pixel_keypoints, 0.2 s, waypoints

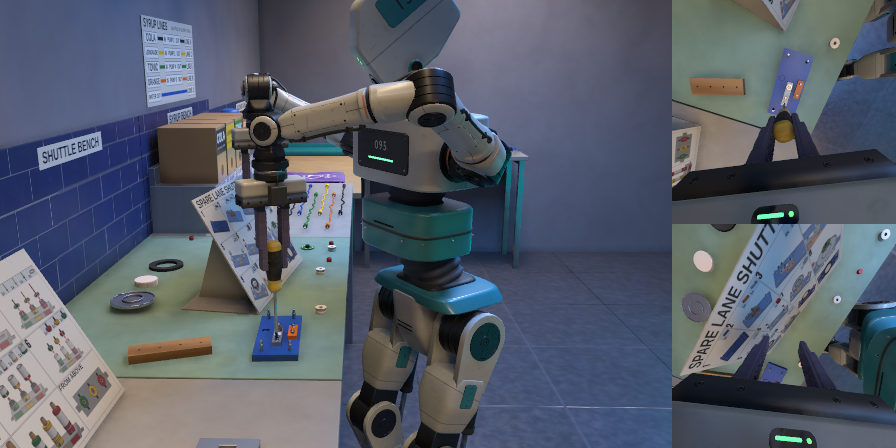R -180 -68 1571, 1 97 24, 96 -7 27, 54. L -122 75 1260, 1 97 24, 90 -11 42, 29. Base. Camera 565, -1 -97 -24

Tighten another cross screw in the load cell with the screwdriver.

R424384500 L435468501442558493432558508 B500500500
